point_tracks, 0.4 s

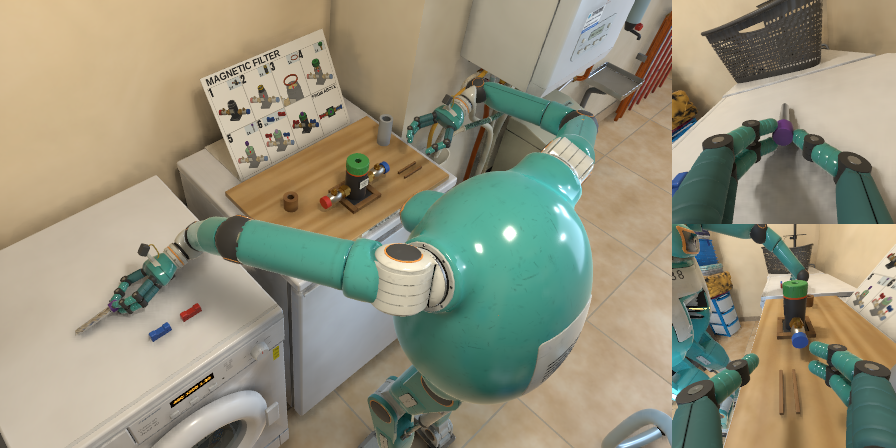R 236 -225 1536, -73 67 -17, -65 -59 47, 54, tips 0 -36 146, 12 35 147, -12 35 147. L -494 178 1258, -71 64 -29, -62 -37 69, 15, tips 0 17 145, 12 -15 147, -12 -14 146. Base. Camera 1116, 4 -66 -75
0: (449.4, 114.8, 1.556)
1: (429.4, 149.2, 1.518)
2: (410.0, 135.2, 1.554)
3: (0.000, -0.036, 0.146)
4: (0.012, 0.035, 0.147)
5: (-0.012, 0.035, 0.147)
10: (160.5, 266.6, 1.293)
11: (115.5, 297.8, 1.270)
12: (120.7, 304.9, 1.246)
13: (0.000, 0.017, 0.145)
14: (0.012, -0.015, 0.147)
15: (-0.012, -0.014, 0.146)
base: (0.000, 0.000, 0.000)

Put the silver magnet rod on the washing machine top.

0: (449.4, 114.8, 1.556)
1: (429.5, 149.2, 1.518)
2: (410.0, 135.2, 1.554)
3: (0.000, -0.037, 0.146)
4: (0.012, 0.036, 0.147)
5: (-0.012, 0.036, 0.147)
10: (161.6, 268.6, 1.300)
11: (117.9, 301.0, 1.272)
12: (120.9, 305.2, 1.258)
13: (0.000, 0.005, 0.140)
14: (0.012, -0.004, 0.143)
15: (-0.012, -0.004, 0.142)
